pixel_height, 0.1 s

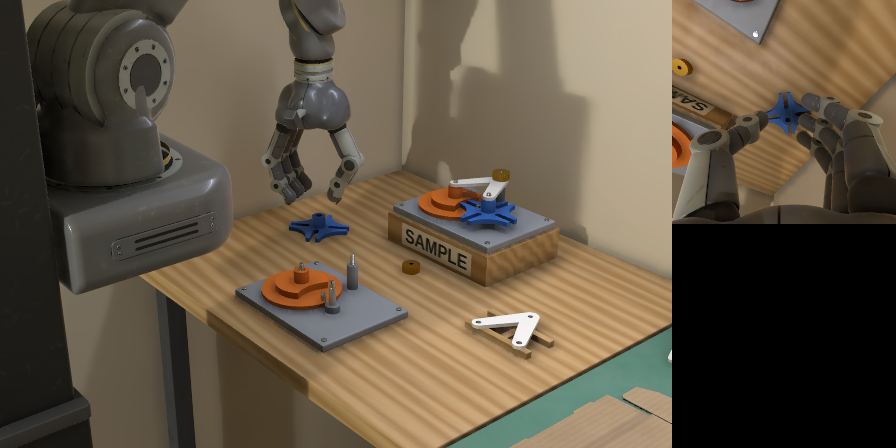R -36 585 1466, 0 100 -1, -92 0 39, 40, tips 0 -33 176, 30 31 178, 0 31 178, -30 31 178. Base. Camera 674, 0 41 91, 100 1 0

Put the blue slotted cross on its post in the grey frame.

R316188076501510500501t500500500i500500500m500501500r500500500 B500500500
